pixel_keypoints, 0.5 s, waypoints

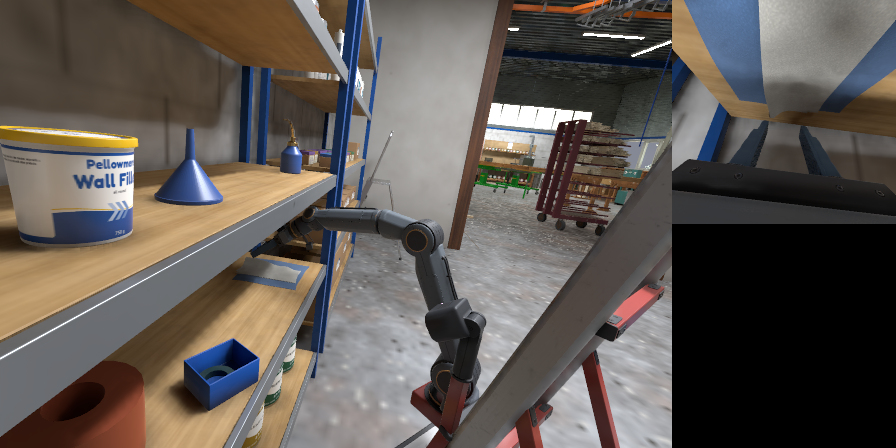R -312 109 1290, -85 47 24, -15 22 -96, 57. Camera 533, 11 -96 -25

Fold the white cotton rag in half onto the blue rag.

R439519528418533522412541533
